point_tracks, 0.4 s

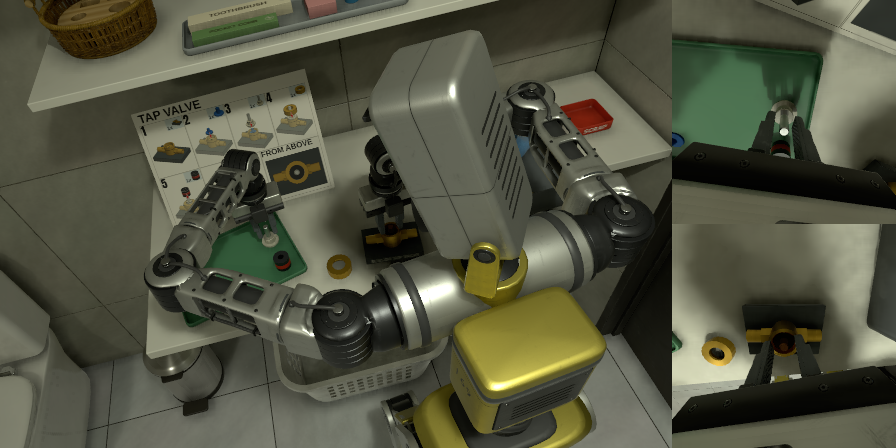R 119 2 1109, 14 64 76, 94 -32 10, 30. L -162 14 1180, 14 64 76, 94 -32 10, 25. Base. Camera 931, -14 -64 -76
0: (386.0, 186.0, 1.018)
1: (378.6, 227.7, 1.107)
2: (400.0, 220.3, 1.112)
10: (252.1, 194.1, 1.089)
11: (274.7, 226.1, 1.182)
12: (256.4, 232.3, 1.178)
base: (0.000, 0.000, 0.000)

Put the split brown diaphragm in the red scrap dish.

0: (385.8, 184.2, 1.014)
1: (383.3, 224.5, 1.104)
2: (395.0, 220.5, 1.107)
10: (251.5, 192.7, 1.086)
11: (275.8, 224.4, 1.179)
12: (254.4, 231.6, 1.174)
